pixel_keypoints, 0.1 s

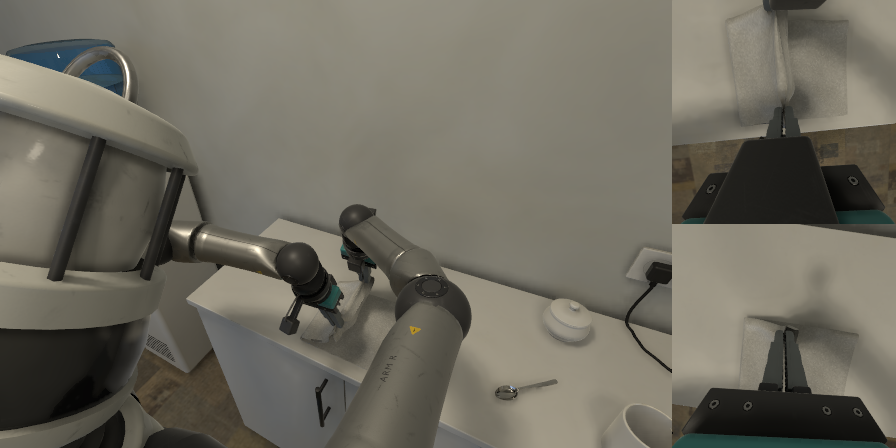R 70 130 835, 13 58 80, 91 26 -34, 3. L 1 207 729, 28 62 73, 87 15 -46, 3. Camera 676, -4 -81 -58

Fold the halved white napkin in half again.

R531547496530583496542588492 L491613494515656490503650495
